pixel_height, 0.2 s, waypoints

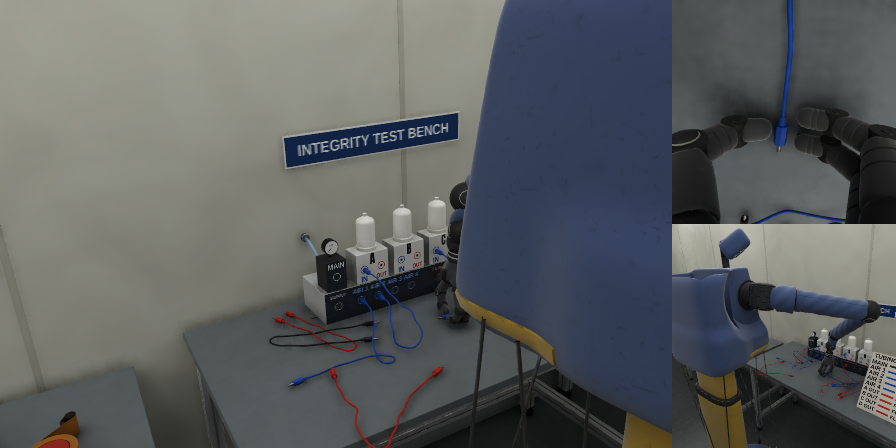R 284 795 1417, -13 99 -5, 33 0 -94, 24, tips 0 -24 159, 15 22 159, -15 22 160. Base. Camera 799, -2 32 95, 100 6 0

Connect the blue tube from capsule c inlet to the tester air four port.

R449317003500500500490t500505500i500496501m500496500 B500500500
